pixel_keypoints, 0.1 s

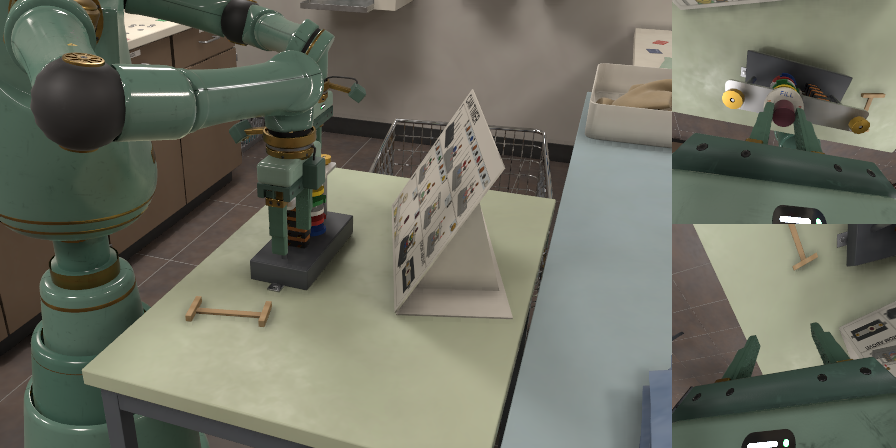R -61 12 1015, 0 90 44, 35 -41 84, 72. L -46 -113 1325, 0 90 44, -35 41 -84, 29. Base. Camera 662, 0 -90 -44

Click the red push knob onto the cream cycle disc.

R453391500442533500468492500 L473310500466418490482395510 B500500500
